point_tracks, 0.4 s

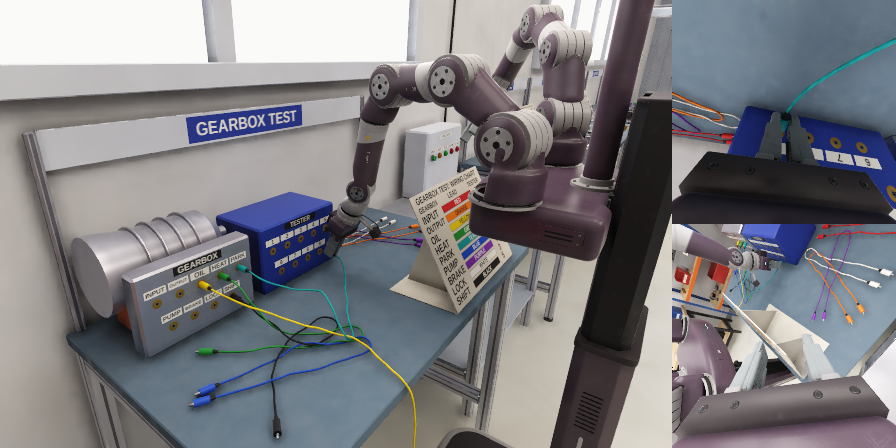R 424 -285 1328, -53 82 -21, -14 17 98, 50. L -13 76 1202, -35 75 56, -58 29 -76, 13. Base. Camera 1431, 0 -93 -36
0: (485.8, 104.7, 1.354)
1: (473.6, 129.1, 1.294)
2: (463.8, 137.3, 1.362)
10: (345.6, 217.7, 1.135)
11: (327.1, 251.3, 1.190)
12: (333.8, 247.4, 1.215)
base: (0.000, 0.000, 0.000)

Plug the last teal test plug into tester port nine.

0: (486.1, 104.6, 1.353)
1: (473.9, 129.0, 1.294)
2: (464.1, 137.3, 1.362)
10: (341.4, 218.1, 1.145)
11: (324.4, 250.6, 1.205)
12: (328.7, 248.1, 1.220)
